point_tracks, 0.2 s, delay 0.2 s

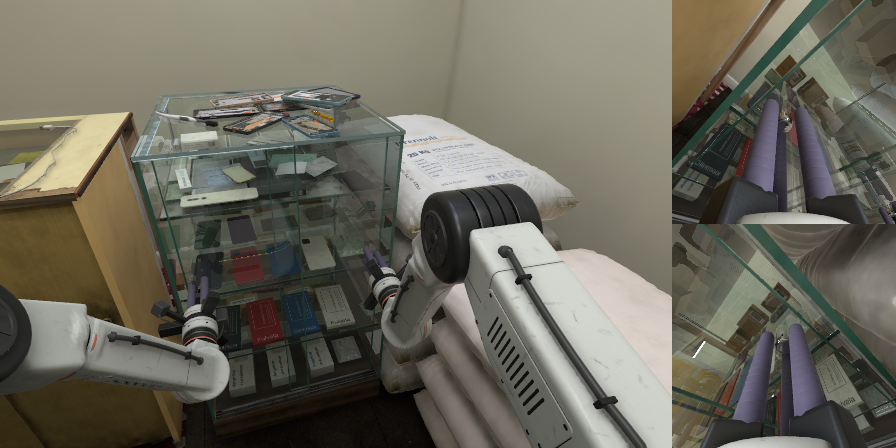R 89 83 956, -23 -51 83, 97 -12 20, 23. L -313 147 848, -29 -50 82, 48 -81 -33, 24. Camera 1192, 0 -85 -52
0: (384.7, 284.2, 0.857)
1: (361.1, 255.7, 0.952)
2: (376.7, 253.5, 0.960)
10: (199.6, 324.0, 0.750)
11: (203.7, 279.2, 0.840)
12: (196.9, 293.6, 0.855)

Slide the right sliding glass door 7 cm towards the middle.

0: (380.1, 285.3, 0.853)
1: (358.5, 256.3, 0.949)
2: (370.6, 254.6, 0.956)
10: (205.9, 323.2, 0.752)
11: (208.7, 280.0, 0.844)
12: (203.2, 291.6, 0.856)
